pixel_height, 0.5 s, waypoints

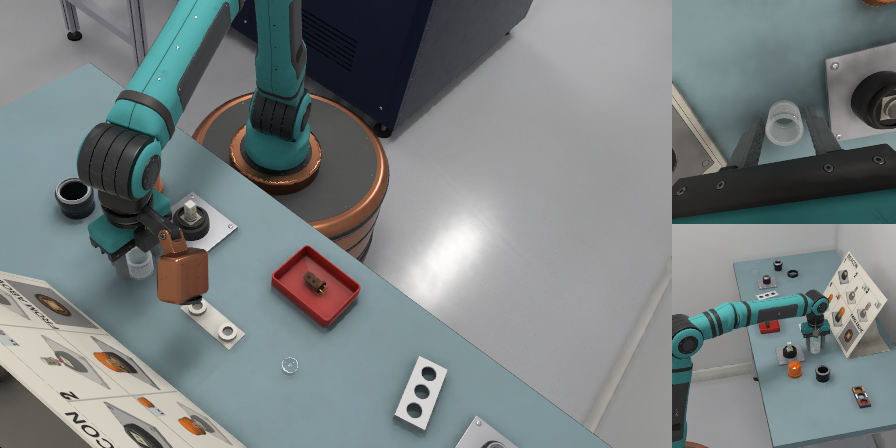R -186 828 537, 0 100 0, 62 0 79, 49. Camera 854, 12 78 61, 99 -15 0

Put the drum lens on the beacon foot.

R137259026501500500494
